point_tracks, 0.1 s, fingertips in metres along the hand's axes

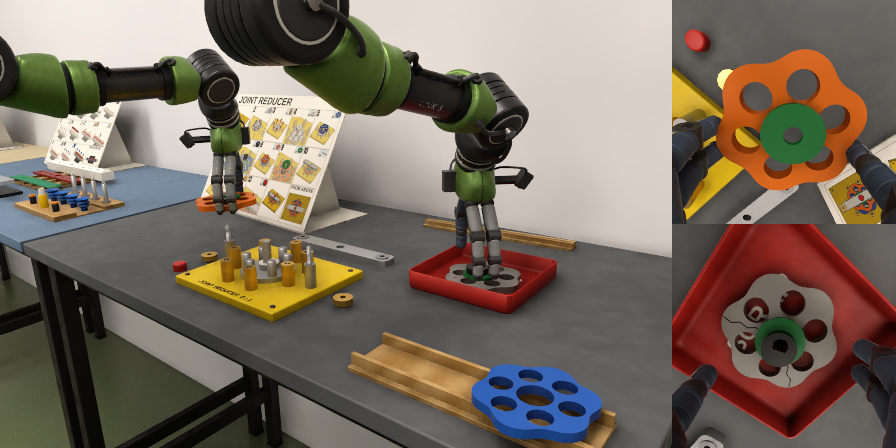R 210 45 866, 6 96 29, 6 29 -96, 114, tips 0 -66 145, 12 65 147, -12 65 147. L -196 -50 1073, 4 96 29, 3 -29 96, 100, tips 0 59 146, 12 -58 147, -12 -56 147. Base. Camera 1202, -4 -96 -29
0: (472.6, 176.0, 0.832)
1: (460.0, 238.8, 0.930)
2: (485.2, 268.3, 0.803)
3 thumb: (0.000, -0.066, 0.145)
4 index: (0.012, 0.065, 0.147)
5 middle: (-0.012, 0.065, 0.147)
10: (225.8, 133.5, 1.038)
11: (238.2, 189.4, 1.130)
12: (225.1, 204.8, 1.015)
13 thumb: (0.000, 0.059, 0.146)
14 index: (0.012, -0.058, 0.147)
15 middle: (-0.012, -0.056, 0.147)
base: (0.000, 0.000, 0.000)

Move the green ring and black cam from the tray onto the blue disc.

0: (472.7, 176.0, 0.832)
1: (459.1, 237.6, 0.936)
2: (486.7, 269.8, 0.797)
3 thumb: (0.000, -0.074, 0.145)
4 index: (0.012, 0.073, 0.147)
5 middle: (-0.012, 0.073, 0.147)
10: (225.9, 133.4, 1.038)
11: (237.6, 190.1, 1.123)
12: (226.1, 203.6, 1.022)
13 thumb: (0.000, 0.042, 0.147)
14 index: (0.012, -0.043, 0.148)
15 middle: (-0.012, -0.043, 0.148)
